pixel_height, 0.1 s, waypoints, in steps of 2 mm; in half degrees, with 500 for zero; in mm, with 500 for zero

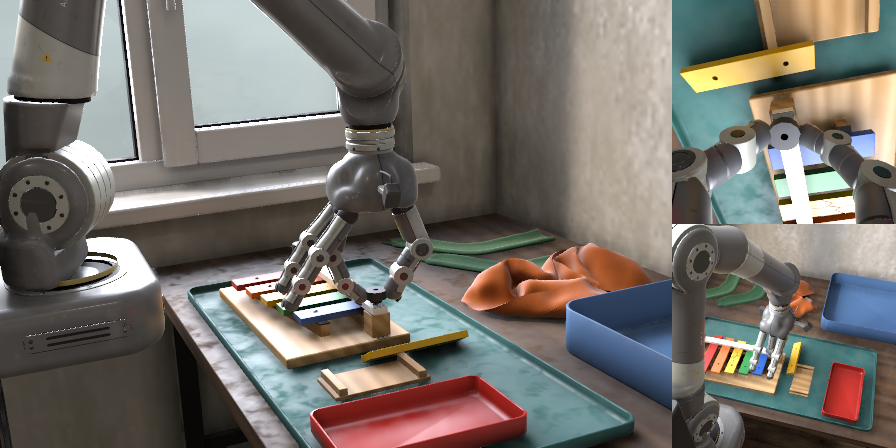R 32 352 1031, -1 100 0, -99 -1 -17, 21, tips 0 -23 175, 30 112 167, 0 21 178, -30 114 166. Camera 1197, -1 25 97, 100 5 0

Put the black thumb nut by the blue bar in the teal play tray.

R375284423500466499486t500518493i500493505m500471487r500492505
